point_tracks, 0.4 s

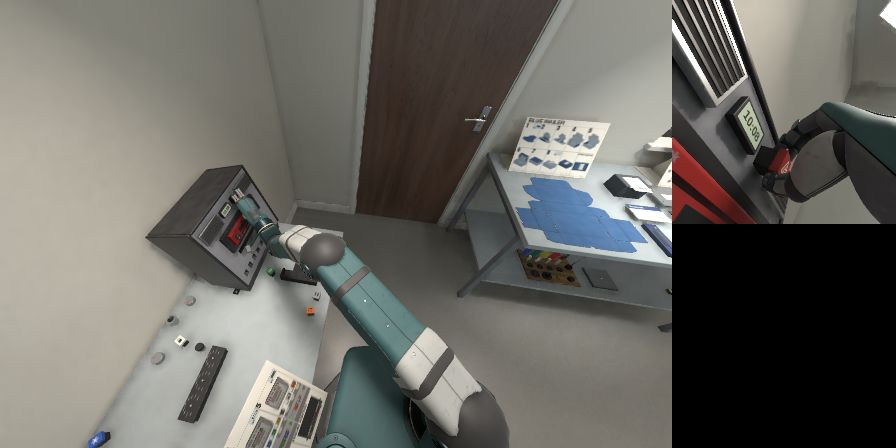R -357 -89 817, -62 -43 65, -19 -73 -66, 24, tips 15 27 124, 21 65 125, 4 68 125. Base. Head 16 50. Camera 894, 0 -64 -77
0: (249.3, 211.9, 0.738)
1: (239.9, 203.4, 0.831)
2: (234.1, 193.7, 0.802)
3: (0.015, 0.027, 0.124)
4: (0.021, 0.065, 0.125)
5: (0.004, 0.068, 0.125)
base: (0.000, 0.000, 0.000)
head: (0.287, 0.877)

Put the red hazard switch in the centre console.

0: (249.2, 212.6, 0.741)
1: (239.2, 202.6, 0.830)
2: (235.2, 196.2, 0.810)
3: (0.017, 0.044, 0.120)
4: (0.021, 0.054, 0.122)
5: (0.004, 0.061, 0.123)
